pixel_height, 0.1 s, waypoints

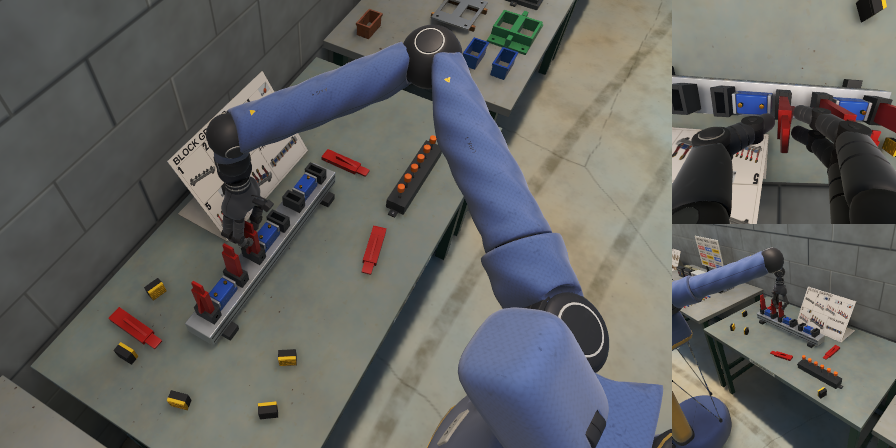R -217 1182 807, 1 100 -4, -49 -2 -87, 23, tips 0 -24 176, 15 22 178, -15 21 178. Base. Camera 1379, 0 82 57, 100 0 0

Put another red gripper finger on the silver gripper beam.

R247230197500500500506t500497500i500504500m500504500 B500500500
